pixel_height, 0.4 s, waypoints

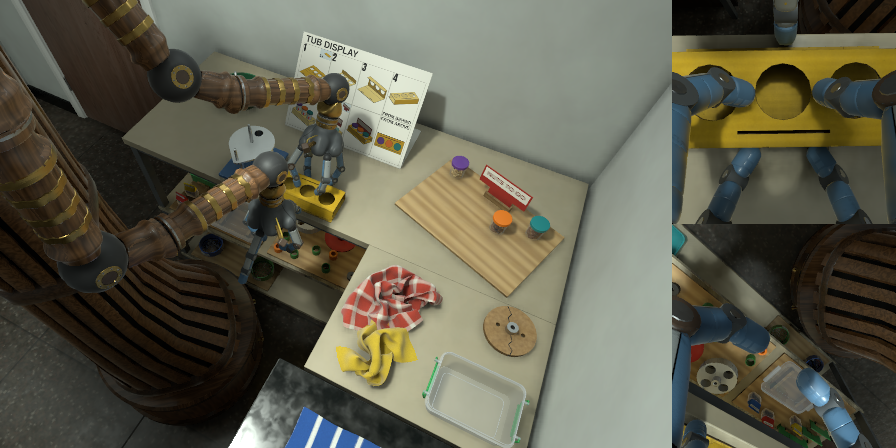R -144 1079 660, -6 99 -10, -89 0 45, 39, tips 0 -29 163, 146 0 157, 0 29 162, -135 0 167. L -40 1055 862, -20 90 -39, -92 -31 -24, 72, tips 0 46 179, 46 -1 178, 0 -45 179, -45 0 178. Base. Camera 1099, 2 83 56, 100 -3 0

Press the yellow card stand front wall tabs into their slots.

R274241021499500500501t500500500i501500500m500500500r489500491 L312181043500500500501t500500500i500501501m500500500r500500500 B500500500
